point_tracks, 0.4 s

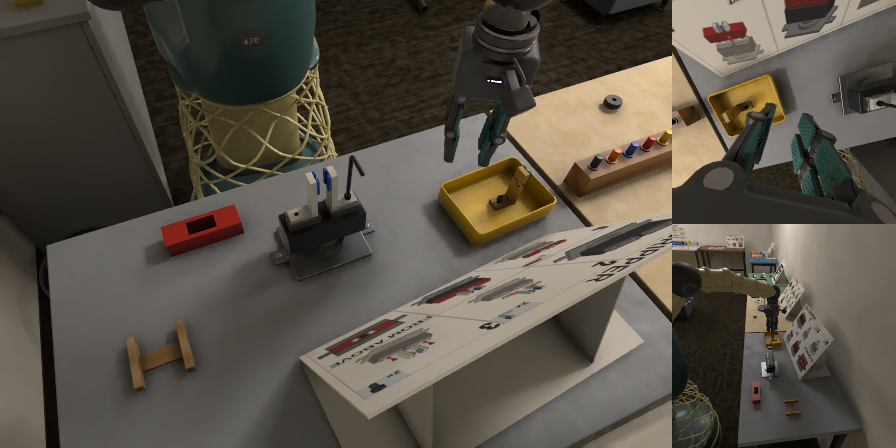R 175 -108 614, -1 58 82, -99 -14 9, 32. Camera 601, 0 -58 -81
0: (493.6, 62.3, 0.516)
1: (488.0, 143.2, 0.611)
2: (447.8, 138.2, 0.616)

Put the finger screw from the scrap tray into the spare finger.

0: (512.3, 74.6, 0.534)
1: (502.8, 154.9, 0.625)
2: (467.2, 143.3, 0.638)
